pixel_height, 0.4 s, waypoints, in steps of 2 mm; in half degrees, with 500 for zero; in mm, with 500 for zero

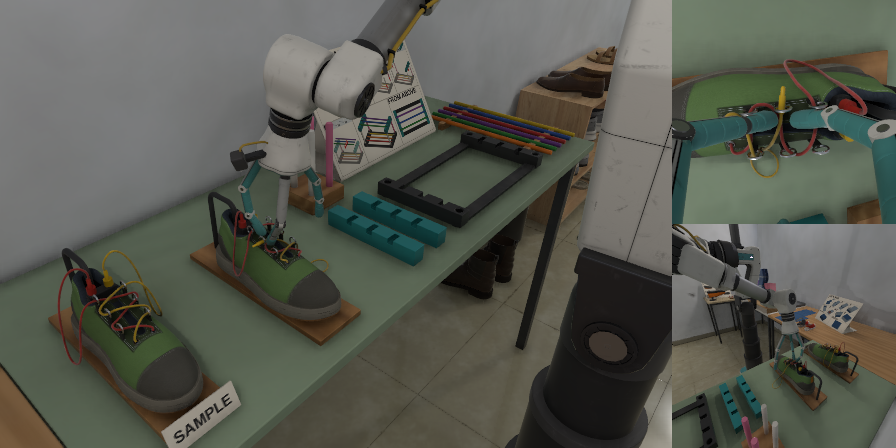R -106 495 738, -20 97 13, -19 -17 97, 76, tips 0 -13 200, 11 6 200, -93 53 196. Camera 1419, 0 54 84, 100 -1 0

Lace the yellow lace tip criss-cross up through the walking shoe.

R269234460500500500501t500500499i500500500m501500500
